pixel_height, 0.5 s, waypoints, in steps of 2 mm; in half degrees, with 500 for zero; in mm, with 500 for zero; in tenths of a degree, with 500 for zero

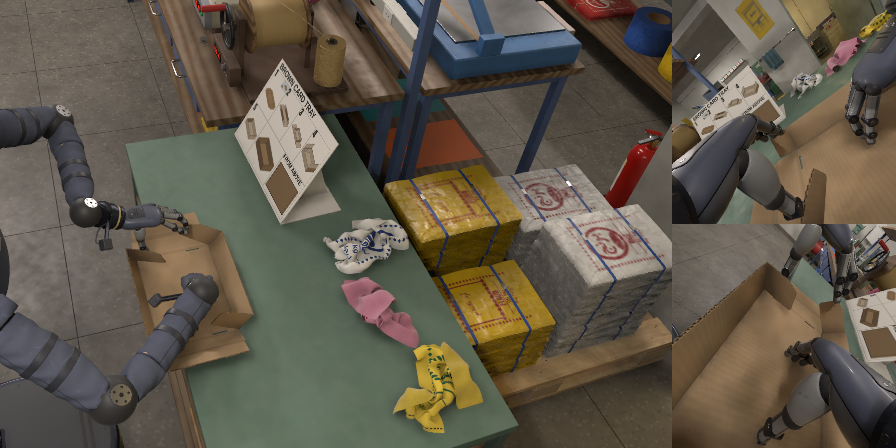R -207 1416 1050, 0 100 4, -29 -4 96, 96, tips 15 -13 123, 21 106 124, 4 107 125, -12 107 122, -28 105 102. L -293 1346 1205, 39 91 16, -84 42 -33, 96, tips 14 11 122, 21 -102 126, 4 -106 125, -13 -107 122, -28 -104 102. Base. Camera 2270, 8 72 69, 99 -11 0

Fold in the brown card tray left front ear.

R191310419498500501493t499519505i500500500m500484503r500499500l500500500 L159250457500500500500t503497501i500496498l500500500 B500500500
